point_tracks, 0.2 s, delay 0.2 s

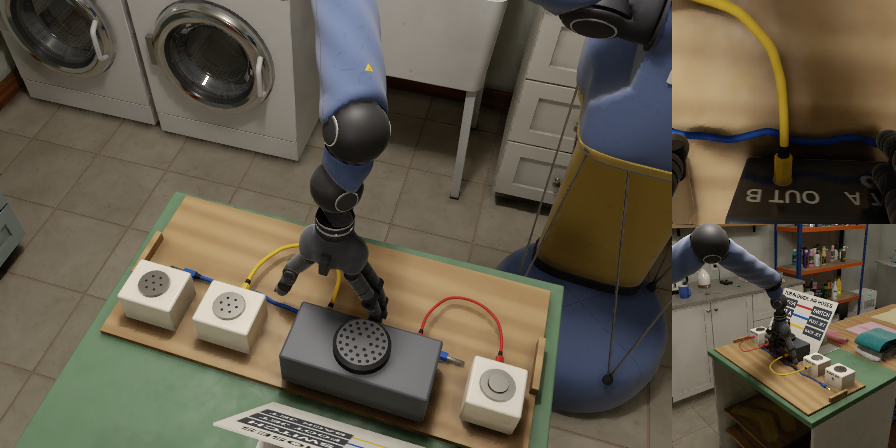R -9 132 1114, -4 71 71, 94 26 -21, 152, tips 0 -90 177, 15 87 179, -15 88 179. Base. Camera 1858, 1 -64 -77
0: (332.3, 252.8, 1.029)
1: (283.4, 285.6, 1.133)
2: (378.0, 314.8, 1.096)
3: (0.000, -0.090, 0.177)
4: (0.015, 0.087, 0.179)
5: (-0.015, 0.088, 0.179)
base: (0.000, 0.000, 0.000)

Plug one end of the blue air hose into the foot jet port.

0: (306.4, 213.4, 1.032)
1: (264.5, 239.7, 1.148)
2: (347.1, 284.6, 1.091)
3: (0.000, -0.091, 0.177)
4: (0.015, 0.091, 0.178)
5: (-0.015, 0.091, 0.178)
